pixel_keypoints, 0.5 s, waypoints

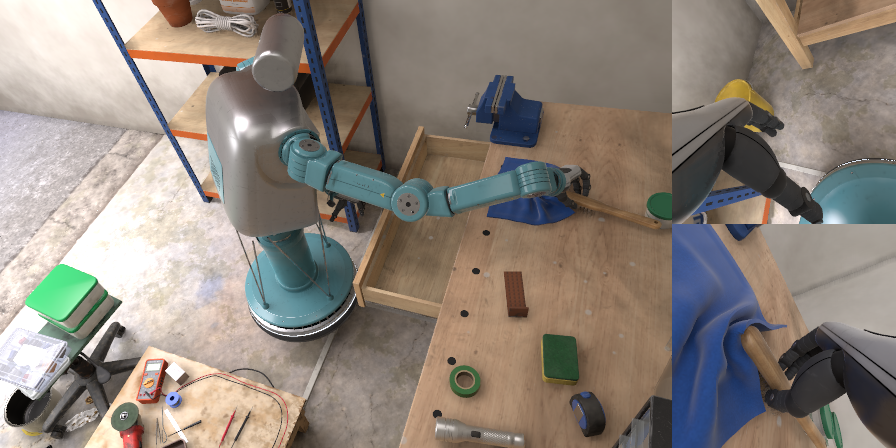R 598 -63 1297, 58 60 54, 56 -78 26, 23, tips 14 29 124, 21 65 126, 4 68 125. L 40 -31 1893, -9 72 69, -92 21 -34, 96, tips 15 12 123, 21 -106 124, 4 -106 125. Camera 1960, -17 -63 -76

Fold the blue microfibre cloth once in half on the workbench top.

R726407488738467486745455481t503527490i499478492m501491497 L514448500495491500524481500
